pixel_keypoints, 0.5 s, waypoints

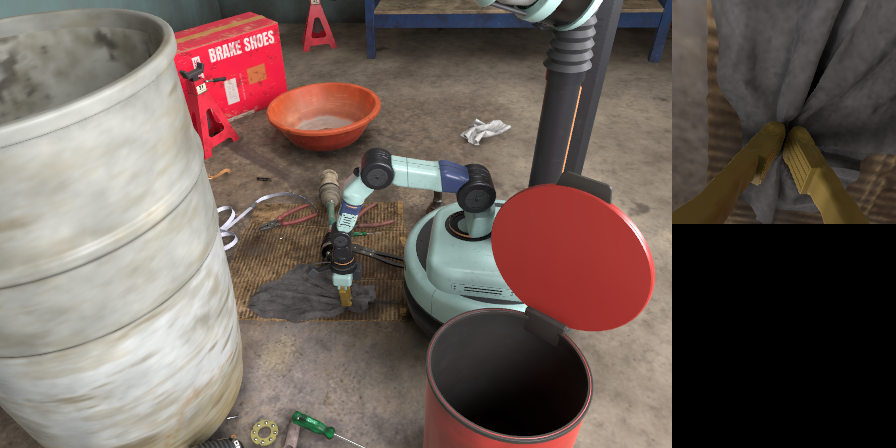R 27 201 1412, 7 79 61, 16 -61 77, 2. Camera 1041, -8 -79 -61

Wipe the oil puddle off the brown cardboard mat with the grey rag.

R508540534510592534510587530
